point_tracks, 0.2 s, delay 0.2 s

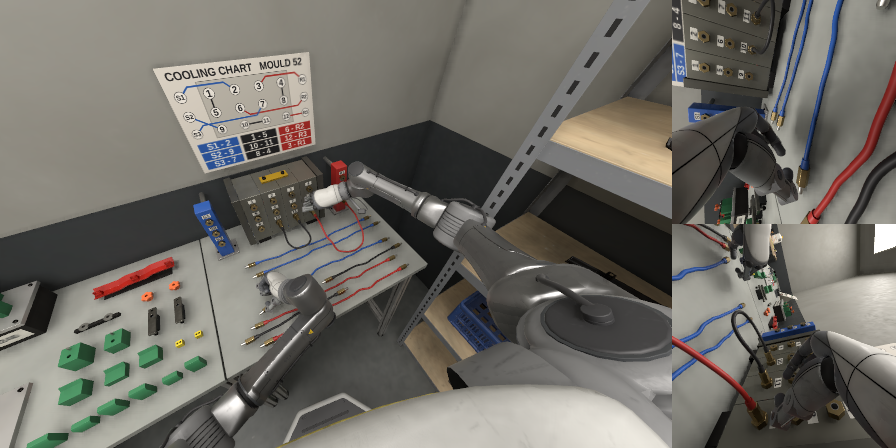R -98 -58 864, -56 20 80, -78 20 -59, 12, tips 16 31 122, 18 71 124, 6 46 80, -11 44 71. L -224 240 711, -60 69 41, 37 69 -62, 9, tips 17 -33 122, 18 -69 123, 7 -47 79, -11 -43 71. Base. Camera 712, 0 -69 -73
0: (326.2, 199.2, 0.768)
1: (313.1, 207.4, 0.873)
2: (306.2, 208.7, 0.855)
3: (0.016, 0.031, 0.122)
4: (0.018, 0.071, 0.124)
5: (0.006, 0.046, 0.080)
6: (-0.011, 0.044, 0.071)
10: (283.6, 276.3, 0.663)
11: (265.2, 302.8, 0.702)
12: (263.7, 294.5, 0.721)
13: (0.017, -0.033, 0.122)
14: (0.018, -0.069, 0.123)
15: (0.007, -0.047, 0.079)
16: (-0.011, -0.043, 0.071)
base: (0.000, 0.000, 0.000)

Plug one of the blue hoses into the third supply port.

0: (326.1, 199.2, 0.768)
1: (313.0, 207.4, 0.874)
2: (306.1, 208.7, 0.855)
4: (0.017, 0.070, 0.123)
5: (0.006, 0.047, 0.080)
10: (281.3, 256.4, 0.703)
11: (264.5, 283.9, 0.739)
12: (262.3, 276.3, 0.757)
13: (0.017, -0.031, 0.123)
14: (0.018, -0.070, 0.124)
15: (0.007, -0.047, 0.080)
16: (-0.011, -0.043, 0.072)
